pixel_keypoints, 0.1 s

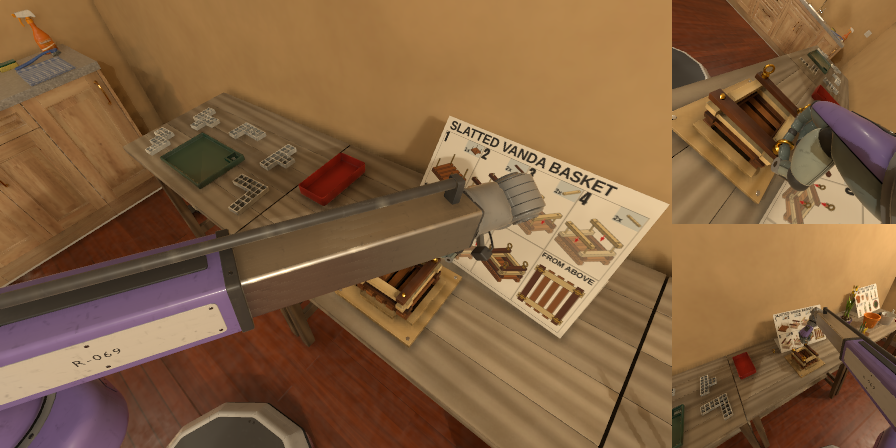R 210 68 728, 13 67 73, -82 -33 46, 0, tips 18 39 101, 20 53 101, 7 35 84, -8 31 76, -18 31 68. Base. Camera 1485, -14 -67 -73

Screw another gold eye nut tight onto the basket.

R602488500601549500592543500t500501501i500499499m500500500r500499499l500500500 B500500500
